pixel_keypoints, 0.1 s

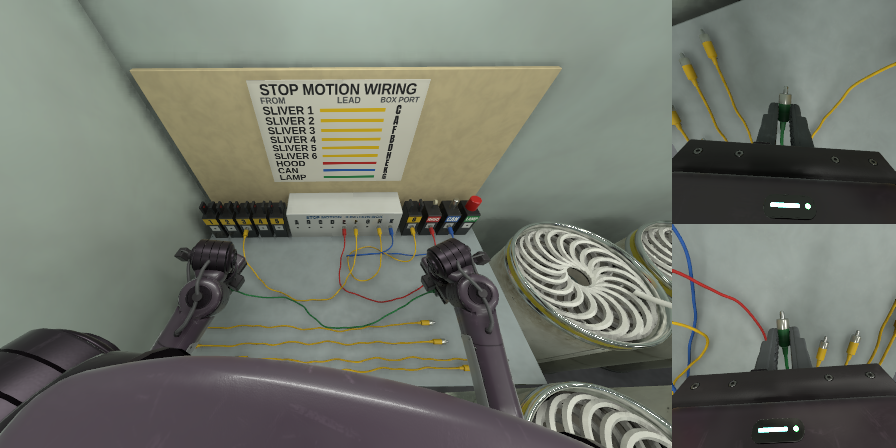R 280 181 624, 25 54 81, 30 75 -59, 13. L -290 174 614, -24 52 82, 37 -73 57, 13. Base. Head 10 52. Camera 680, 0 -62 -79

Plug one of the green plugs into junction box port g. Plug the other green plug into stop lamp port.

R611563500602582497606591510 L398564497408580495402590508
